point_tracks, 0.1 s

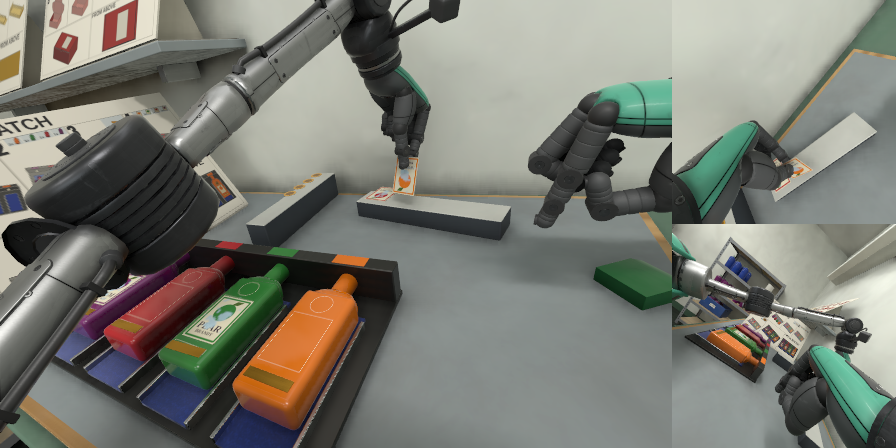R 177 -8 260, -37 70 62, -83 -54 12, 0, tips 21 44 80, 18 48 125, 6 44 75, -10 40 67, -22 39 60. L 109 -100 489, 1 96 29, -68 22 -70, 0, tips 15 -41 124, 17 -53 125, 6 -44 66, -10 -41 59, -22 -40 54. Base. Head 29 7. Camera 253, -18 -88 -44
0: (709.9, 67.9, 0.186)
1: (561.0, 219.8, 0.259)
2: (538.9, 206.7, 0.261)
3: (0.021, 0.044, 0.080)
4: (0.018, 0.048, 0.125)
5: (0.006, 0.044, 0.075)
6: (-0.010, 0.040, 0.067)
7: (-0.022, 0.039, 0.060)
10: (409.9, 74.2, 0.455)
11: (402.1, 159.2, 0.482)
12: (408.8, 158.2, 0.496)
13: (0.015, -0.041, 0.124)
14: (0.017, -0.053, 0.125)
15: (0.006, -0.044, 0.066)
16: (-0.010, -0.041, 0.059)
17: (-0.022, -0.040, 0.054)
base: (0.000, 0.000, 0.000)
head: (0.499, 0.122)

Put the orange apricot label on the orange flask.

0: (710.1, 67.8, 0.186)
1: (561.2, 219.8, 0.259)
2: (539.0, 206.7, 0.261)
3: (0.021, 0.045, 0.081)
5: (0.006, 0.043, 0.075)
10: (410.4, 69.5, 0.442)
11: (399.3, 156.8, 0.474)
12: (407.3, 155.9, 0.487)
13: (0.016, -0.047, 0.122)
14: (0.017, -0.048, 0.124)
17: (-0.021, -0.040, 0.055)
